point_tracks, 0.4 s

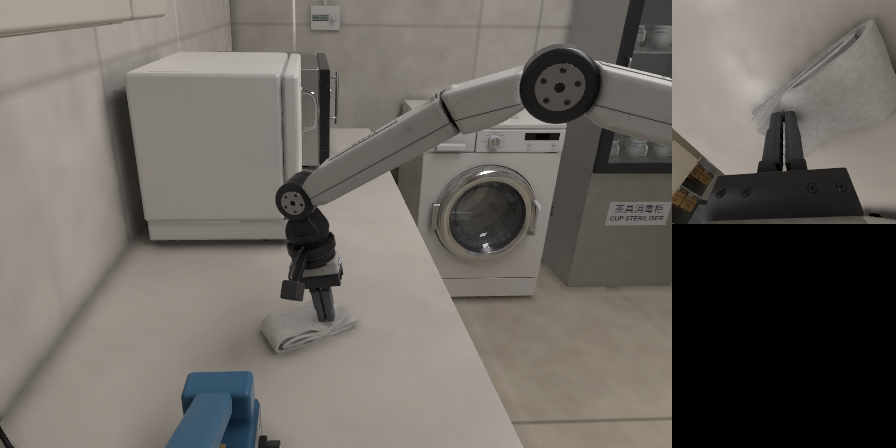R -15 133 780, 18 91 37, -98 12 18, 2. Camera 461, 1 -92 -40
0: (309.4, 239.8, 0.735)
1: (332.1, 310.8, 0.778)
2: (317.6, 312.1, 0.782)

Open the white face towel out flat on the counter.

0: (312.0, 226.4, 0.726)
1: (329.8, 299.7, 0.770)
2: (313.5, 300.1, 0.774)
